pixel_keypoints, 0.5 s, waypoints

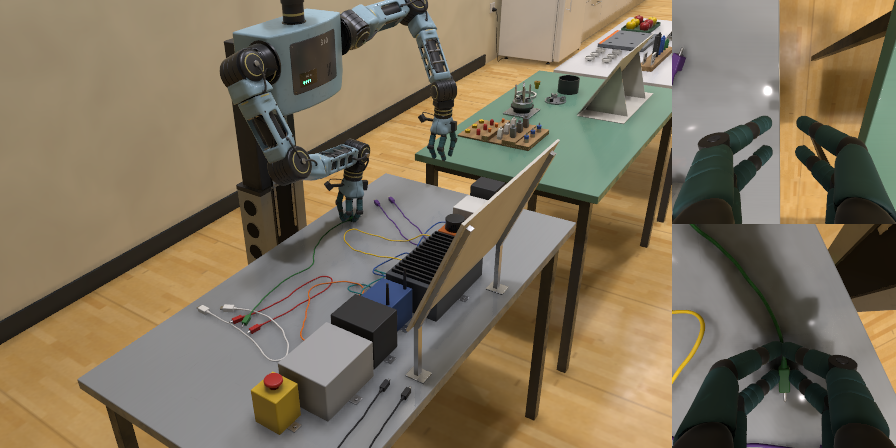R 37 -22 2138, -10 90 43, -38 -44 81, 0, tips 19 -8 127, 19 4 125, -19 12 131, -19 -12 130. L 358 -237 2274, 5 87 49, 60 -42 68, 24, tips 19 20 131, 19 -20 131, -19 -21 131, -19 21 131. Base. Camera 1051, -6 -87 -49

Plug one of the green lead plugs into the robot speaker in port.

R515429496514486490507476502t500484504i500520506m500511501r500488501 L605344500609389502600398499t500501500i500500500m500499500r500500500
